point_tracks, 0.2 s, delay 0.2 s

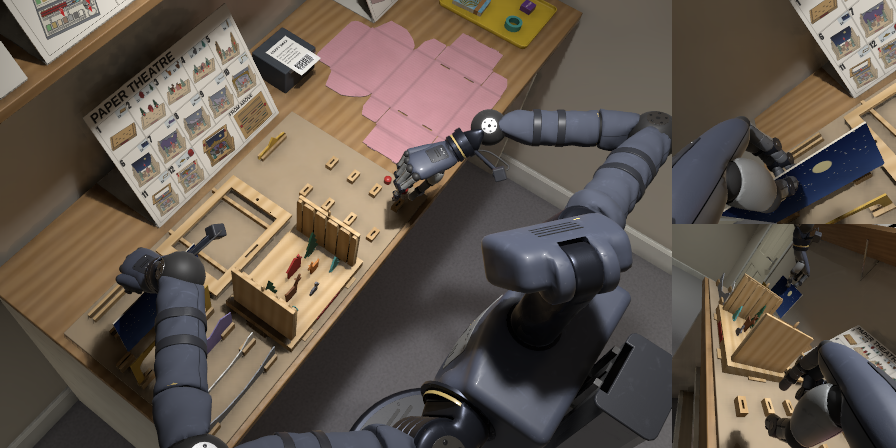R 146 -59 1507, -44 60 67, -80 7 -59, 17, tips 14 24 124, 15 69 126, 6 43 74, -10 40 66, -21 39 60. L -325 109 1285, -7 50 86, 81 53 -25, 0, tips 15 -40 124, 24 -53 126, 6 -53 125, -10 -41 58, -21 -40 53. Base. Camera 2194, 7 -52 -85
0: (434.6, 157.2, 1.427)
1: (410.6, 194.4, 1.518)
2: (397.5, 195.2, 1.496)
3: (0.014, 0.024, 0.124)
4: (0.015, 0.069, 0.126)
5: (0.006, 0.043, 0.074)
6: (-0.010, 0.040, 0.066)
7: (-0.021, 0.039, 0.060)
10: (143.7, 252.6, 1.181)
11: (158.7, 286.8, 1.282)
12: (150.4, 280.6, 1.287)
13: (0.015, -0.040, 0.124)
14: (0.024, -0.053, 0.126)
15: (0.006, -0.053, 0.125)
16: (-0.010, -0.041, 0.058)
17: (-0.021, -0.040, 0.053)
base: (0.000, 0.000, 0.000)

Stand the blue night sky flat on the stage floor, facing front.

0: (434.7, 157.1, 1.427)
1: (410.8, 194.3, 1.518)
2: (397.6, 195.1, 1.496)
3: (0.015, 0.024, 0.124)
4: (0.015, 0.070, 0.126)
6: (-0.010, 0.040, 0.065)
10: (183.2, 213.2, 1.156)
11: (193.9, 251.4, 1.257)
12: (185.3, 245.2, 1.262)
13: (0.016, -0.046, 0.122)
14: (0.023, -0.049, 0.124)
15: (0.006, -0.050, 0.123)
16: (-0.011, -0.042, 0.056)
17: (-0.021, -0.041, 0.051)
